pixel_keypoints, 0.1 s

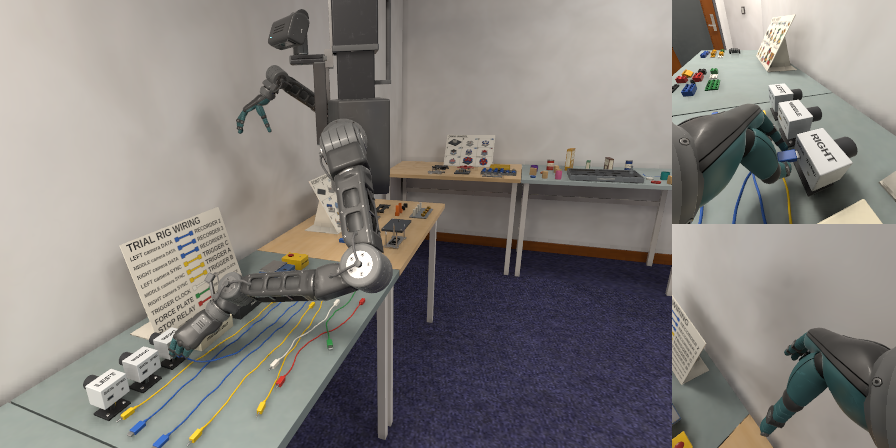R -323 -373 1629, 4 95 30, -100 3 4, 96, tips 15 -12 123, 21 106 124, 4 106 125, -13 107 122. L -405 327 1064, -47 71 52, 46 -30 84, 8, tips 10 -32 123, 15 -65 126, 7 -45 63, -10 -43 56. Base. Camera 681, -4 -95 -30

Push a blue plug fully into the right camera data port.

R415312500 L362647497353681500343693494t500501500i499499500m500500500r500500500 B500500500
